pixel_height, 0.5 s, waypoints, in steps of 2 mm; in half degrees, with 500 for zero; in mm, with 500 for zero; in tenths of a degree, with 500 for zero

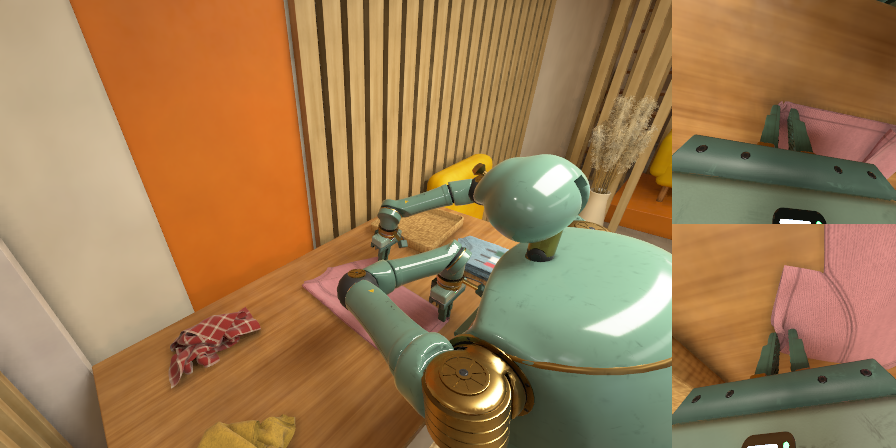R 131 702 943, -10 99 11, -75 0 -67, 14. L 272 703 656, 0 100 0, -75 0 -66, 12. Base. Camera 1477, -3 50 87, 100 6 0

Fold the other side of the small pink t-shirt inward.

R382259386500500499495 L443315386500500500496 B500500500
